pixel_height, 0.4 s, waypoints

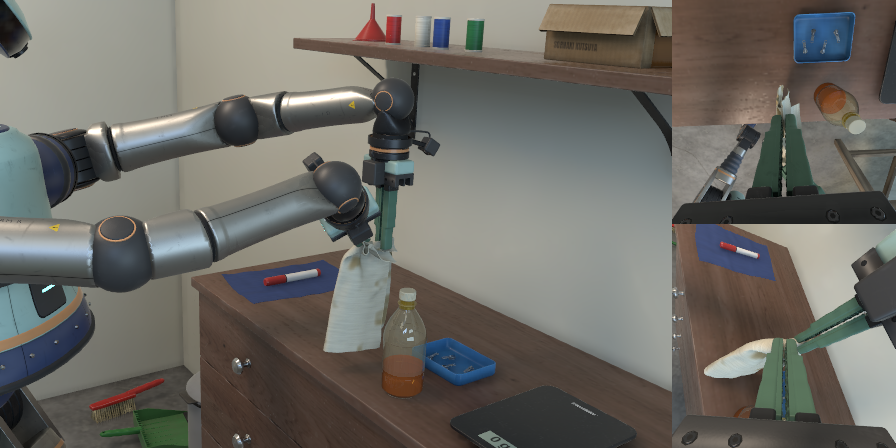R 50 353 1159, 19 54 82, 85 -51 14, 3. L 89 368 1196, -1 100 -1, 60 0 -80, 3. Camera 581, 1 28 96, 100 -3 0

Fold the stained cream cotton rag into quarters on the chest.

R360237228500500500503 L383240213500500500497
